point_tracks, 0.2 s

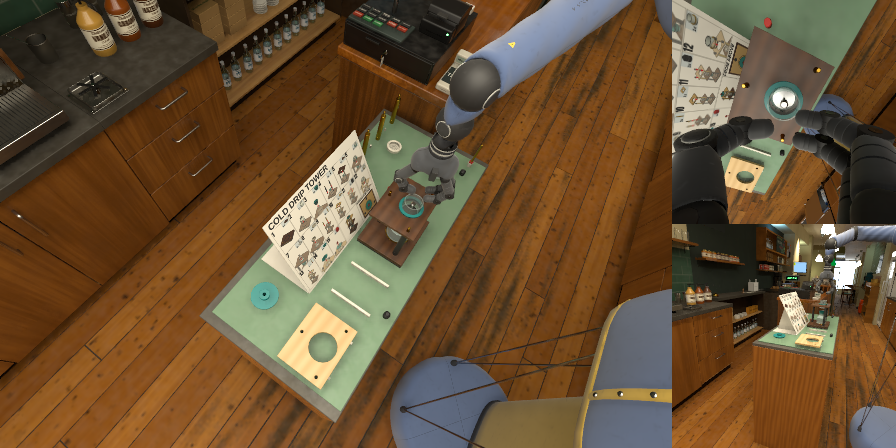R 227 -82 959, -7 49 87, 97 24 -5, 23, tips 0 -24 159, 15 22 161, -15 22 160. Base. Camera 1910, 8 -47 -88
0: (432.0, 165.0, 0.855)
1: (410.5, 191.0, 0.960)
2: (425.9, 194.8, 0.958)
3: (0.000, -0.024, 0.159)
4: (0.015, 0.022, 0.161)
5: (-0.015, 0.022, 0.160)
base: (0.000, 0.000, 0.000)

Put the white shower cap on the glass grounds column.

0: (432.0, 165.2, 0.855)
1: (410.3, 191.1, 0.961)
2: (426.2, 194.9, 0.958)
3: (0.000, -0.024, 0.161)
4: (0.015, 0.023, 0.162)
5: (-0.015, 0.023, 0.162)
